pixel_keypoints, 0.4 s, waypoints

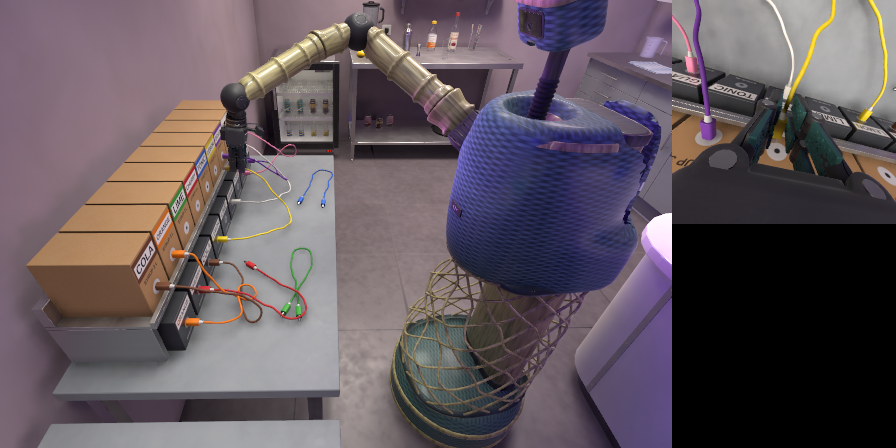R -335 -201 1229, -13 79 60, 1 61 -79, 15. Base. Camera 1637, 1 -79 -61

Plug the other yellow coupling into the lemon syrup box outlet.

R396364495399411491398415500 B500500500
